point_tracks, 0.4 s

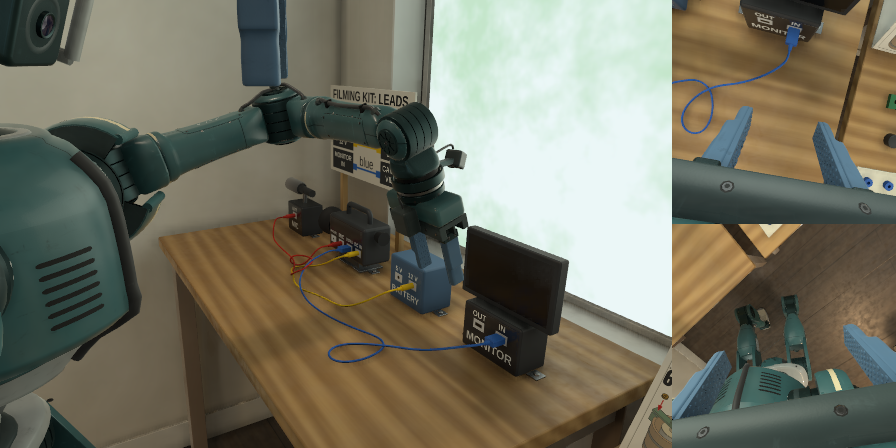R -45 -107 341, 0 95 31, 6 31 -95, 110. L 149 62 742, 28 86 43, 49 26 -83, 60. Base. Camera 501, 0 -95 -31
0: (259.1, -150.1, 0.304)
1: (273.2, 61.4, 0.403)
2: (259.2, 63.2, 0.279)
10: (420.6, 192.3, 0.690)
11: (456.7, 275.3, 0.708)
12: (420.6, 256.9, 0.775)
base: (0.000, 0.000, 0.000)

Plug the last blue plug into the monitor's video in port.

done
